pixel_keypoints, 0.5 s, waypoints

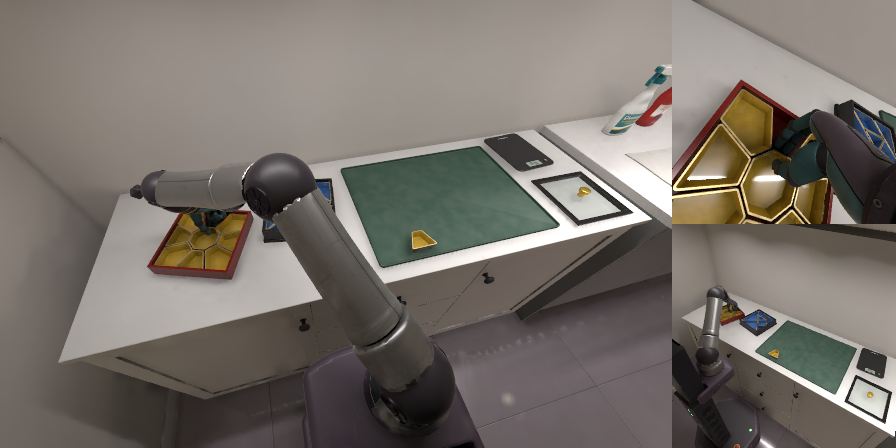R -373 11 785, -3 77 64, 16 -63 76, 15, tips 15 31 124, 24 62 125, 6 61 125, -10 41 61, -22 40 55. Base. Camera 651, 0 -63 -77

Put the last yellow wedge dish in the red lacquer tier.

R373431435382490447388482439t500500500i500500500m500501500r500500504l501500501 B500500500
